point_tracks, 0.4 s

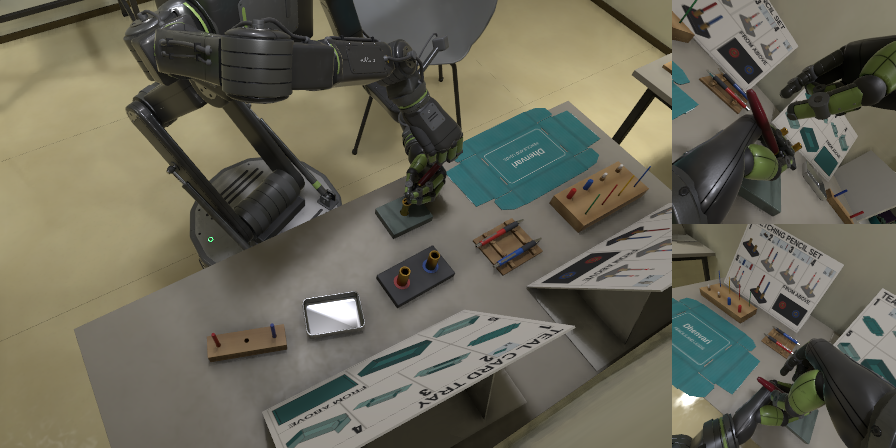R 210 -145 998, 17 38 91, 67 63 -39, 14, tips 15 26 124, 15 67 125, 6 43 74, -10 41 66, -21 39 60. L 152 -61 1027, -59 67 -46, -81 -51 30, 0, tips 15 -44 123, 24 -53 125, 6 -53 124, -10 -41 59, -21 -41 53. Base. Camera 1640, 3 -54 -84
0: (442.2, 115.3, 0.889)
1: (434.2, 145.1, 1.004)
2: (447.0, 154.9, 0.991)
3: (0.015, 0.026, 0.124)
4: (0.015, 0.067, 0.125)
5: (0.006, 0.043, 0.074)
6: (-0.010, 0.041, 0.066)
7: (-0.021, 0.039, 0.060)
10: (438.4, 157.7, 1.081)
11: (405.2, 190.8, 1.030)
12: (413.5, 195.6, 1.024)
13: (0.015, -0.044, 0.123)
14: (0.024, -0.053, 0.125)
15: (0.006, -0.053, 0.124)
16: (-0.010, -0.041, 0.059)
17: (-0.021, -0.041, 0.053)
base: (0.000, 0.000, 0.000)

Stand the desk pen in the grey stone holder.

0: (443.2, 119.1, 0.899)
1: (435.1, 148.2, 1.015)
2: (447.7, 157.9, 1.002)
4: (0.016, 0.067, 0.125)
10: (438.4, 157.8, 1.081)
11: (405.1, 191.0, 1.029)
12: (413.4, 195.8, 1.023)
13: (0.015, -0.047, 0.123)
14: (0.023, -0.051, 0.124)
15: (0.006, -0.052, 0.124)
17: (-0.022, -0.041, 0.053)
